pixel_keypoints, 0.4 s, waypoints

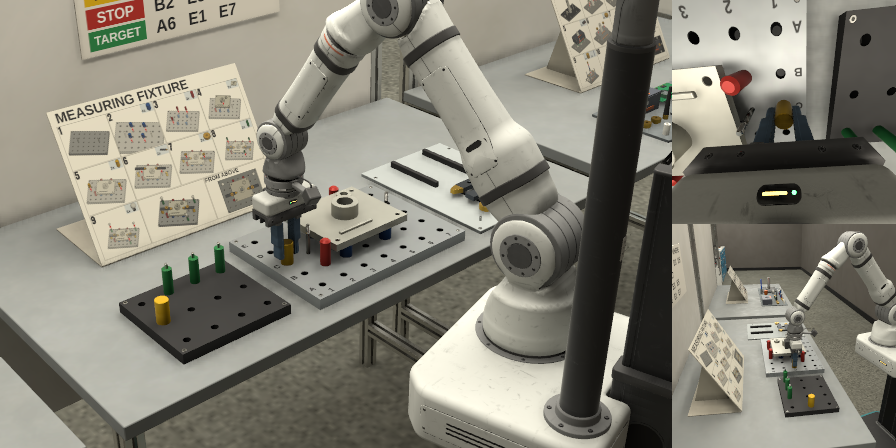R -91 46 1788, 1 88 48, -75 32 -58, 23. Camera 949, 0 -88 -48

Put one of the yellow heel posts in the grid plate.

R448449500462529503437545498
